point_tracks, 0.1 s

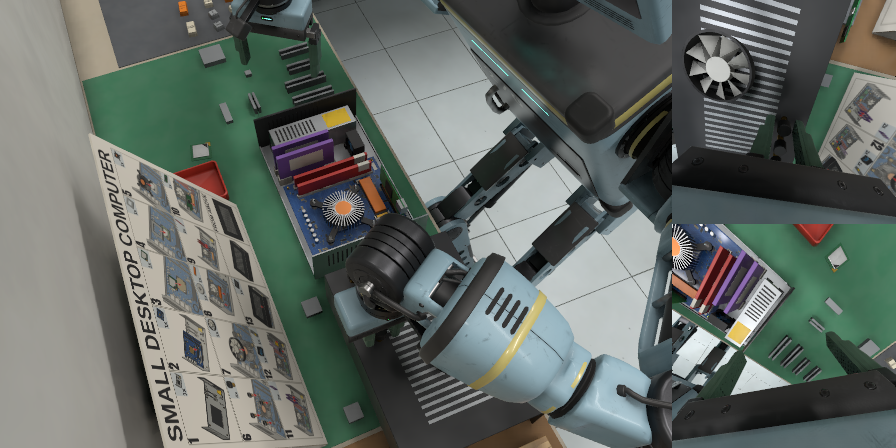R -92 -266 959, 2 52 86, -96 -21 16, 110. L 59 142 771, 2 51 86, -93 33 -18, 26. Base. Camera 1641, -2 -51 -86
0: (270.0, -0.7, 0.856)
1: (316.7, 67.8, 0.949)
2: (241.5, 54.2, 0.969)
10: (384.8, 293.4, 0.668)
11: (363.9, 337.1, 0.767)
12: (395.6, 324.5, 0.775)
base: (0.000, 0.000, 0.000)

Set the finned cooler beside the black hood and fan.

0: (270.1, -0.6, 0.857)
1: (316.8, 67.9, 0.949)
2: (241.6, 54.4, 0.970)
10: (384.8, 282.1, 0.655)
11: (363.5, 328.0, 0.754)
12: (395.7, 315.4, 0.762)
